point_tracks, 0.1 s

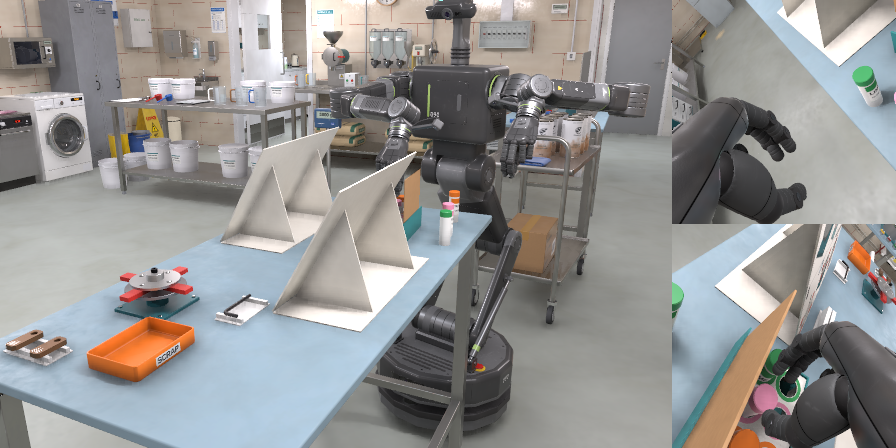R 166 -95 1616, 1 95 30, -38 28 -88, 35, tips 15 22 124, 24 71 125, 6 72 125, -10 40 64, -21 39 56. L 456 -140 1534, 1 95 30, 52 -26 81, 31, tips 15 -24 124, 24 -70 125, 6 -69 125, -10 -40 66, -21 -39 60. Base. Camera 1380, -1 -95 -30
0: (396.9, 144.6, 1.580)
1: (398.7, 185.9, 1.640)
2: (392.9, 190.5, 1.591)
3: (0.015, 0.022, 0.124)
4: (0.024, 0.071, 0.125)
5: (0.006, 0.072, 0.125)
6: (-0.010, 0.040, 0.064)
7: (-0.021, 0.039, 0.056)
10: (514.4, 122.7, 1.498)
11: (513.3, 167.4, 1.554)
12: (507.8, 171.0, 1.513)
13: (0.015, -0.024, 0.124)
14: (0.024, -0.070, 0.125)
15: (0.006, -0.069, 0.125)
16: (-0.010, -0.040, 0.066)
17: (-0.021, -0.039, 0.060)
base: (0.000, 0.000, 0.000)

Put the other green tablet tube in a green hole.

0: (396.6, 143.8, 1.581)
1: (398.5, 185.0, 1.642)
2: (392.4, 189.8, 1.591)
3: (0.015, 0.019, 0.124)
4: (0.024, 0.075, 0.125)
5: (0.006, 0.075, 0.125)
6: (-0.010, 0.040, 0.066)
7: (-0.021, 0.039, 0.058)
10: (514.4, 122.7, 1.498)
11: (513.5, 167.3, 1.556)
12: (507.6, 171.1, 1.512)
13: (0.015, -0.021, 0.124)
14: (0.024, -0.073, 0.125)
15: (0.006, -0.073, 0.125)
16: (-0.010, -0.041, 0.065)
